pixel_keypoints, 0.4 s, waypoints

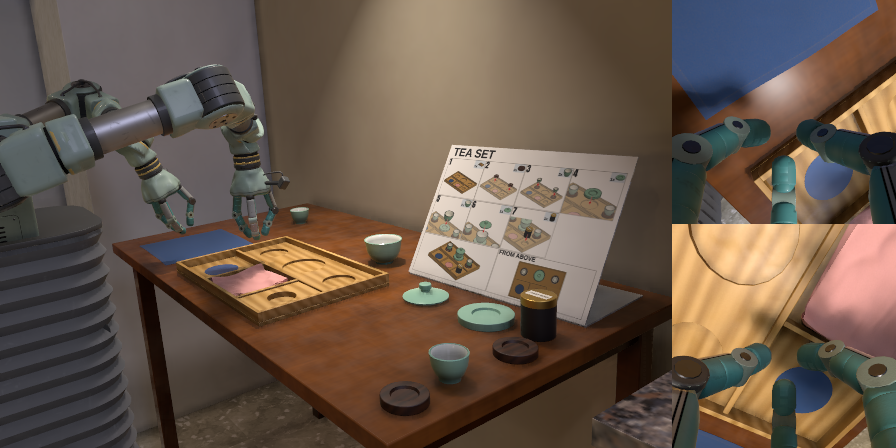R -182 18 1393, 10 96 26, -83 23 -52, 22, tips 0 -19 147, 17 10 146, -17 10 147. L -383 4 1510, 38 82 42, 74 -54 40, 22, tips 0 19 147, 16 -10 147, -17 -10 147. Base. Camera 442, -7 -97 -24

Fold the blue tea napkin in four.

R417435490433508491414515488t500499500i500500500m500500499 L323440500353495499340507501t500501500i500500500m500500500 B500515500
